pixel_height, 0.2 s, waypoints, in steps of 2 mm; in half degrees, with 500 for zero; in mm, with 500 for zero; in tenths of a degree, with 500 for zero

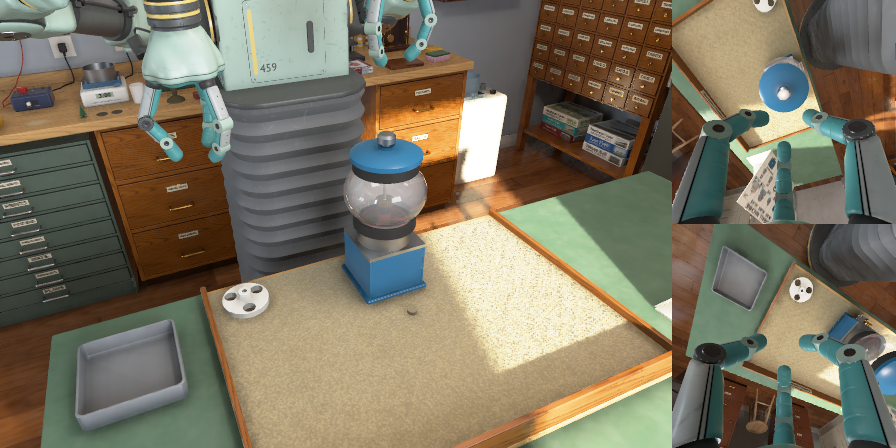R -187 258 592, 0 100 0, 92 0 38, 42, tips 0 -31 146, 24 14 147, -24 14 147. L 73 178 731, 1 100 0, -49 0 87, 43, tips 0 33 147, 24 -14 147, -24 -14 147. Base. Camera 1393, -2 55 84, 100 3 0

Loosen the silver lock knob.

R199145568500500500460t500521492i476486488m524486488 L387090578500520500485t500496499i500500500m500500500 B500500500
